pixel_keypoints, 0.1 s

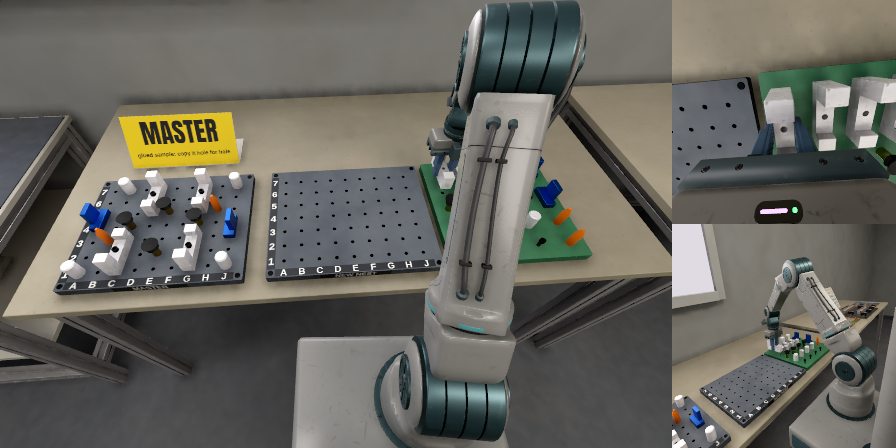R 277 -139 812, 0 58 82, 100 -5 4, 26. Base. Head -1 54. Camera 644, 0 -58 -81

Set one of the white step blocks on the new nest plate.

R612341448594402455602402454 B500500500 E499500
